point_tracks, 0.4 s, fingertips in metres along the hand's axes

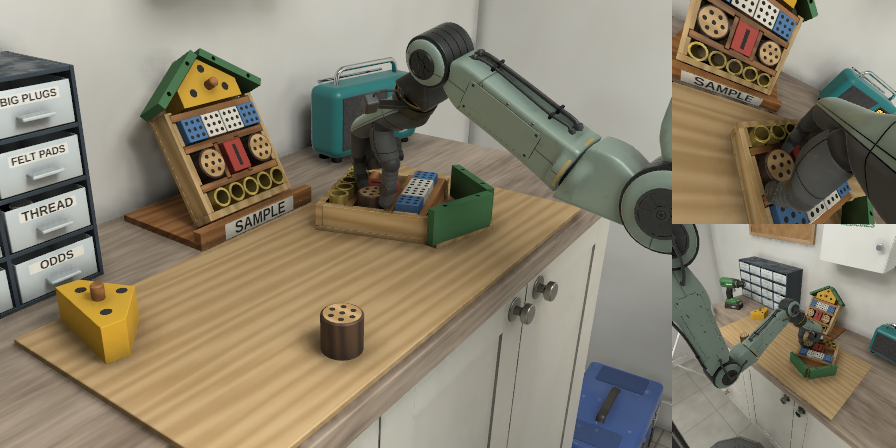R 60 -54 1113, -1 91 41, -45 -37 81, 29, tips 19 23 149, 19 87 150, 8 54 76, -13 51 67. Base. Camera 469, 0 -92 -40
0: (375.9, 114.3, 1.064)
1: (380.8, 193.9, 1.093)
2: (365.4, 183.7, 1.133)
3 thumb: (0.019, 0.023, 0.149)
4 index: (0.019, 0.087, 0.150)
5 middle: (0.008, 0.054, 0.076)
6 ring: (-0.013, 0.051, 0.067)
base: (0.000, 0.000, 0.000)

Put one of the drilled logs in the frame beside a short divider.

0: (375.9, 114.1, 1.064)
1: (381.4, 194.1, 1.092)
2: (364.9, 183.2, 1.134)
3 thumb: (0.019, 0.020, 0.149)
4 index: (0.019, 0.089, 0.150)
5 middle: (0.008, 0.053, 0.076)
6 ring: (-0.013, 0.050, 0.067)
